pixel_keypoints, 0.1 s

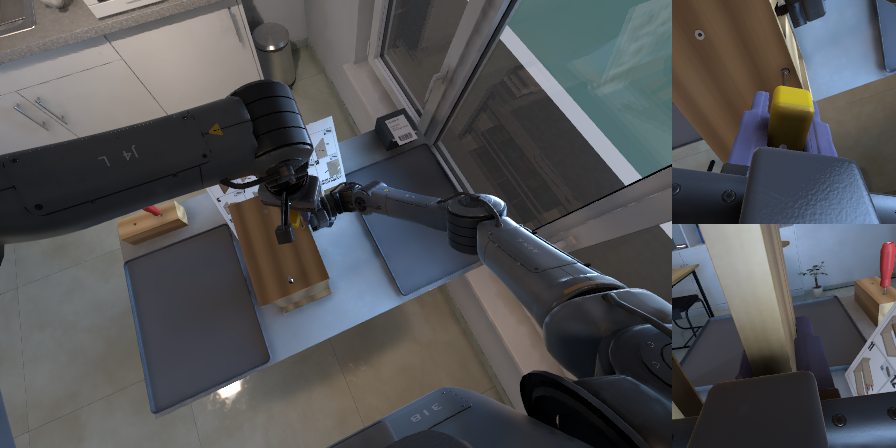R -149 0 788, -92 36 -14, -38 -87 30, 20. L -77 -24 582, 0 33 94, 99 16 -6, 26. Base. Camera 964, 0 -33 -94

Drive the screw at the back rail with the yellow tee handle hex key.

R485476499446503503443494496 L452442506466483506456480504 B500500500
